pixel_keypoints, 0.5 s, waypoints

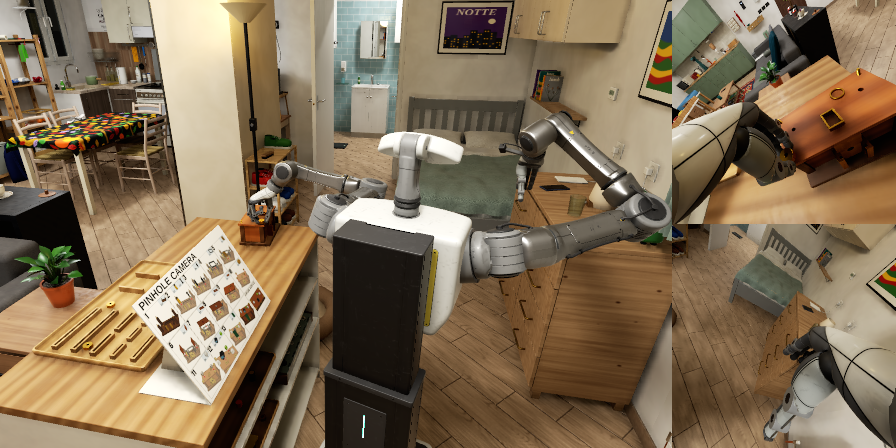R 605 -106 1371, 0 91 42, 44 -38 82, 104, tips 9 -10 133, 25 112 135, 7 113 135, -11 113 131. L -295 -18 1664, 1 91 42, 100 0 -1, 16, tips 16 -35 134, 26 -68 136, 6 -67 135, -11 -44 65. Base. Camera 808, 0 -91 -42

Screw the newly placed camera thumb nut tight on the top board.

R689397500 L423450498426493494424491503t500490497i499509497m500505498r500499496 B500500500
